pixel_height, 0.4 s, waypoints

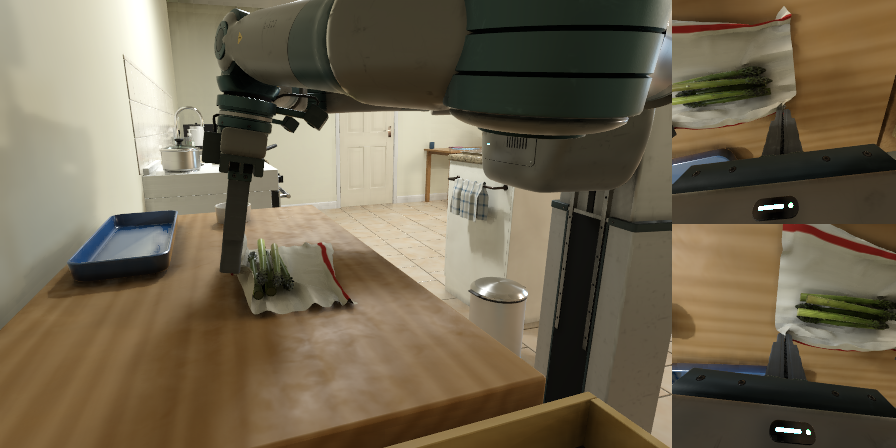R -192 175 705, -16 98 -5, 22 -2 -98, 2. L -138 168 482, -17 98 -6, 24 -2 -97, 2. Base. Camera 235, 0 24 97, 100 2 0

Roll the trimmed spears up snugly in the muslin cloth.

R233222063500500501501 L232258071500500501501
